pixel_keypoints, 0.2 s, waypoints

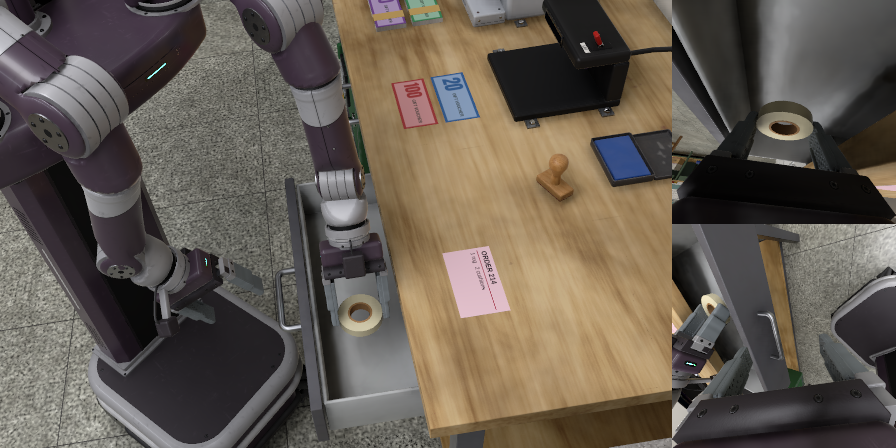R -167 121 1192, 58 38 72, -79 48 38, 94. L 39 141 1195, 14 94 31, 99 -16 1, 71. Camera 1771, -9 -65 -75

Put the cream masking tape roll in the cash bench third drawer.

R341574500422587500370634500 L514549526549644525500655525
